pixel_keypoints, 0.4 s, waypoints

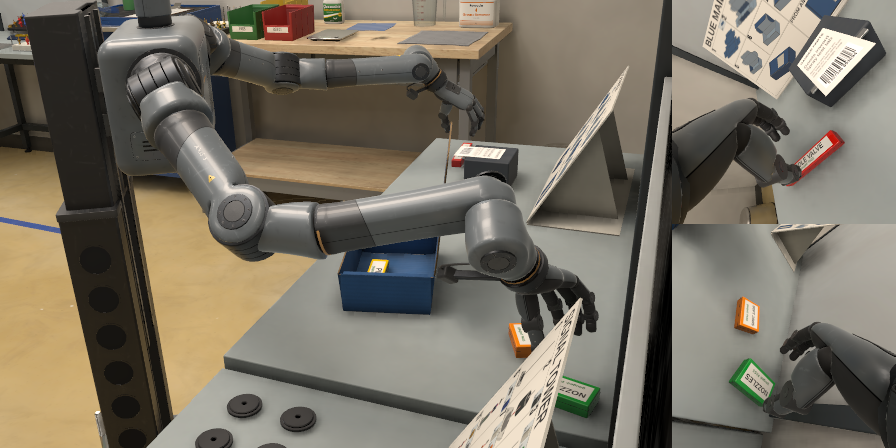R 309 163 1030, 33 93 19, 59 -36 72, 72, tips 17 2 123, 28 90 125, 6 91 125, -17 91 121. L 333 -255 1965, 17 72 67, -93 -10 34, 49, tips 17 -14 124, 26 -79 125, 6 -80 125, -16 -80 121. Base. Camera 1477, -5 -91 -41

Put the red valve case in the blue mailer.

R691623530702760530725711528t500500500i500500499m500500500r500500500 L620341515610393515634396515t500500500i500499500r500500500 B500500500
